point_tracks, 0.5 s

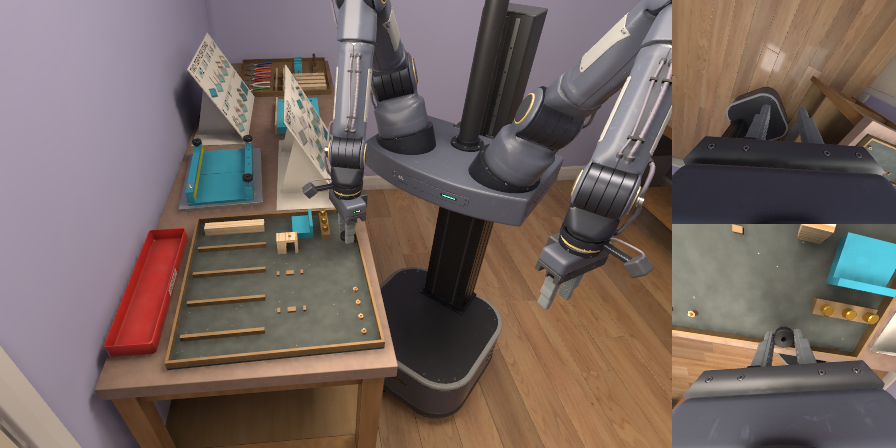R 25 24 1037, 0 78 62, -37 -58 73, 28. L 389 128 761, 0 79 62, -90 27 -34, 39. Base. Camera 713, 0 -78 -62
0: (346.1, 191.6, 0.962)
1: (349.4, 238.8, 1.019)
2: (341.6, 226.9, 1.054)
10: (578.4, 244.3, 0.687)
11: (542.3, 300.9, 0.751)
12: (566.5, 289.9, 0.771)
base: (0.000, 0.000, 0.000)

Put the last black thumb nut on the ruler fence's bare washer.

0: (342.9, 156.9, 0.911)
1: (346.0, 207.5, 0.971)
2: (338.8, 198.1, 1.000)
10: (578.4, 244.1, 0.687)
11: (542.4, 300.8, 0.751)
12: (566.5, 289.8, 0.771)
